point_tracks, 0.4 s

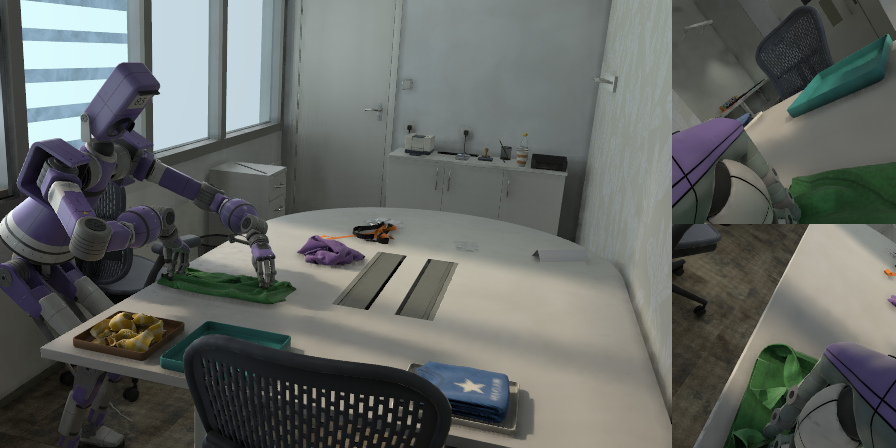R -530 161 2196, -11 98 13, 41 -7 91, 0, tips 14 39 125, 23 50 126, 4 50 125, -12 47 122. L -232 189 2131, 9 99 -11, -36 13 93, 0, tips 13 -41 124, 19 -47 124, 4 -49 126, -12 -47 121. Base. Camera 782, 6 -96 -26
0: (174.9, 236.3, 2.180)
1: (169.9, 273.0, 2.186)
2: (173.8, 272.2, 2.205)
3: (0.014, 0.039, 0.125)
4: (0.023, 0.050, 0.126)
5: (0.004, 0.050, 0.125)
6: (-0.012, 0.047, 0.122)
10: (258.6, 245.2, 2.144)
11: (260.7, 283.2, 2.140)
12: (262.3, 282.9, 2.122)
13: (0.013, -0.041, 0.124)
14: (0.019, -0.047, 0.124)
15: (0.004, -0.049, 0.126)
16: (-0.012, -0.047, 0.121)
base: (0.000, 0.000, 0.000)

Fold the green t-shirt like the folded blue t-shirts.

0: (174.9, 236.6, 2.183)
1: (169.9, 273.3, 2.190)
2: (173.8, 272.4, 2.208)
3: (0.017, 0.063, 0.116)
4: (0.019, 0.035, 0.120)
5: (0.005, 0.044, 0.123)
10: (260.2, 244.1, 2.164)
11: (262.5, 281.7, 2.158)
12: (264.1, 281.3, 2.140)
13: (0.018, -0.062, 0.115)
14: (0.020, -0.035, 0.120)
15: (0.005, -0.041, 0.122)
16: (-0.012, -0.047, 0.122)
